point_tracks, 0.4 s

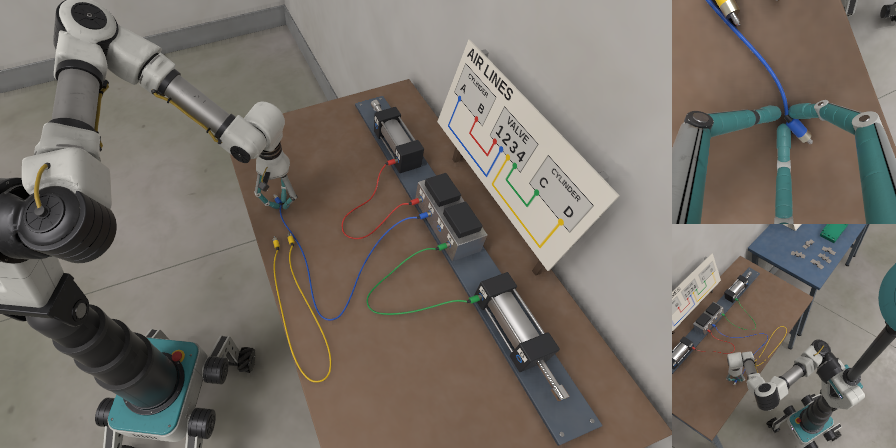R -149 -57 1213, 4 57 82, -77 -50 39, 12, tips 0 -11 199, 11 6 199, -12 6 200. Base. Camera 968, -4 -57 -82
0: (274.2, 173.8, 1.115)
1: (285.1, 205.4, 1.207)
2: (276.8, 199.8, 1.219)
3: (0.000, -0.011, 0.199)
4: (0.011, 0.006, 0.199)
5: (-0.012, 0.006, 0.200)
base: (0.000, 0.000, 0.000)

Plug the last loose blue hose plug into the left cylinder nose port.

0: (274.2, 173.8, 1.115)
1: (284.1, 204.7, 1.208)
2: (277.8, 200.5, 1.218)
3: (0.000, -0.004, 0.199)
4: (0.007, 0.004, 0.199)
5: (-0.012, 0.008, 0.199)
